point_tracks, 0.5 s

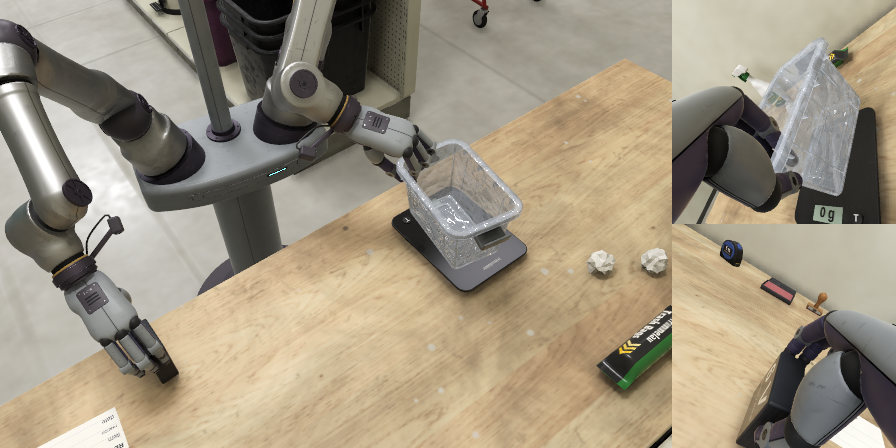R -299 196 913, 29 69 67, 55 45 -70, 65, tips 16 8 137, 26 90 138, 5 91 138, -15 85 134. L 128 -85 1006, 43 51 75, -84 -7 53, 4, tips 17 -37 136, 23 -59 137, 6 -55 136, -14 -71 133. Camera 870, -5 -65 -75
0: (106.6, 300.5, 0.833)
1: (140.3, 329.5, 0.943)
2: (157.4, 361.5, 0.882)
3: (0.016, 0.008, 0.137)
4: (0.026, 0.090, 0.138)
5: (0.005, 0.091, 0.138)
6: (-0.015, 0.085, 0.134)
10: (382.7, 132.3, 0.917)
11: (401.3, 174.5, 1.013)
12: (413.5, 174.9, 1.000)
13: (0.017, -0.037, 0.136)
14: (0.023, -0.059, 0.137)
15: (0.006, -0.055, 0.136)
16: (-0.014, -0.071, 0.133)

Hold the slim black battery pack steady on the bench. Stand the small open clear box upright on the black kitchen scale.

0: (106.9, 300.7, 0.834)
1: (142.1, 332.6, 0.938)
2: (156.1, 358.8, 0.888)
3: (0.019, 0.049, 0.129)
4: (0.024, 0.067, 0.134)
5: (0.005, 0.077, 0.135)
6: (-0.015, 0.084, 0.134)
10: (402.4, 134.2, 0.950)
11: (420.3, 175.5, 1.044)
12: (430.3, 176.1, 1.033)
13: (0.020, -0.069, 0.121)
14: (0.022, -0.043, 0.130)
15: (0.005, -0.049, 0.133)
16: (-0.014, -0.065, 0.132)
